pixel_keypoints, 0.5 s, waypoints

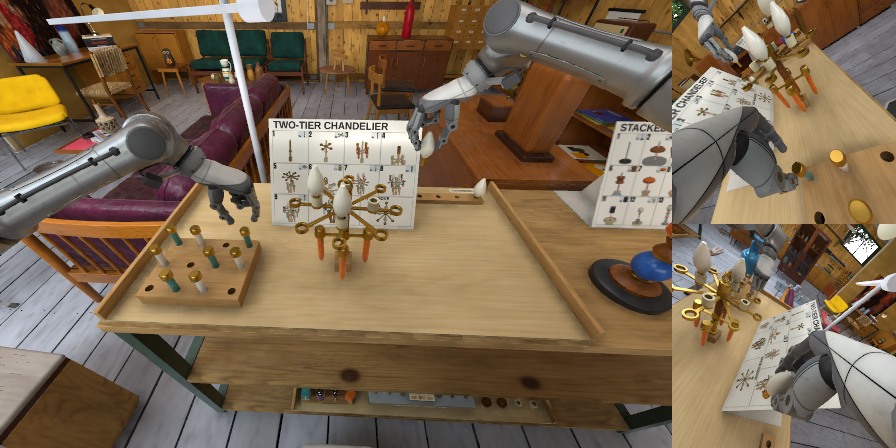R 222 -194 619, 0 73 68, -97 -17 19, 25, tips 15 29 134, 26 71 136, 7 69 135, -11 46 60. L -222 -14 601, 0 74 67, -98 14 -16, 21, tips 14 -25 135, 16 -78 136, 7 -47 80, -11 -44 71. Base. Camera 1334, 0 -74 -68

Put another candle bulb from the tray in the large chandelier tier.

R528266267531369313515371287t501521494i498488497m500491497r500500500 L391424500t500500500i500500500m500500499r500500500 B500500500
